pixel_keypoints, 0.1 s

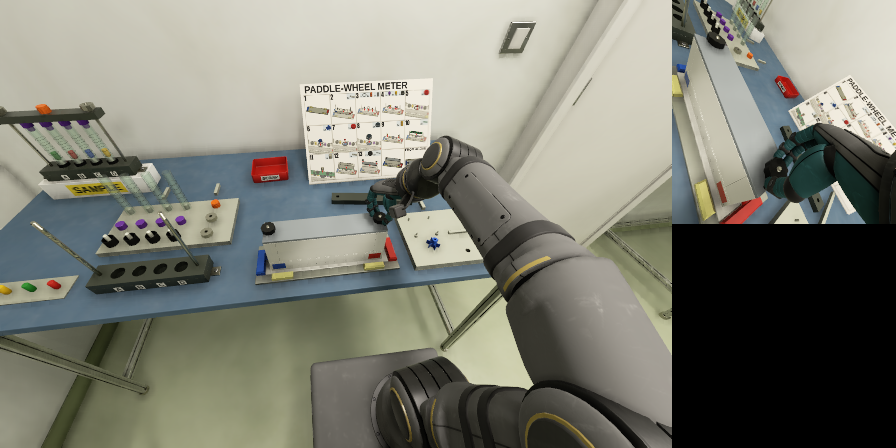R 97 -17 550, 0 69 73, -52 -62 59, 22, tips 13 22 104, 21 56 105, 5 57 105. Base. Head -7 47. Camera 529, 0 -68 -73

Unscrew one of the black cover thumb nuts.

R551418500549489516537484485t502518495i499491498m500491497 B500500500
